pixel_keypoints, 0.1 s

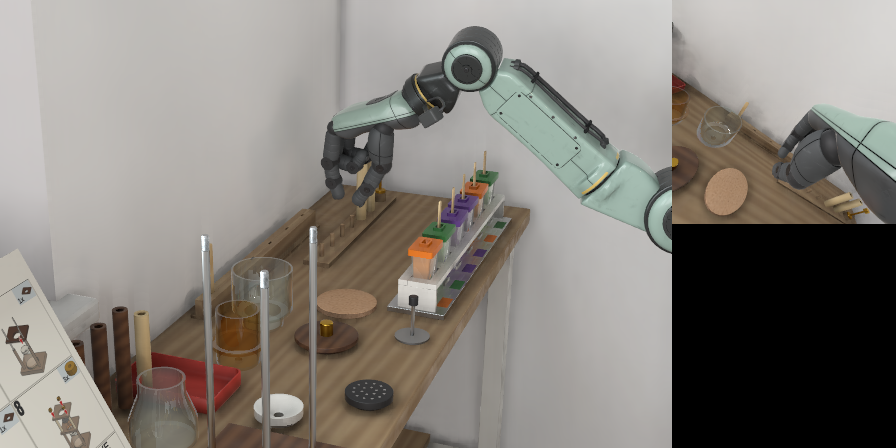R 19 -47 1579, -17 88 45, -90 -32 29, 2, tips 19 41 149, 21 72 150, 8 53 89, -14 48 79. Base. Camera 681, 1 -94 -35

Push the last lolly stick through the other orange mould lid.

R504337494496459493479450493t500500500i500500500m500500500r500500500 B500500500
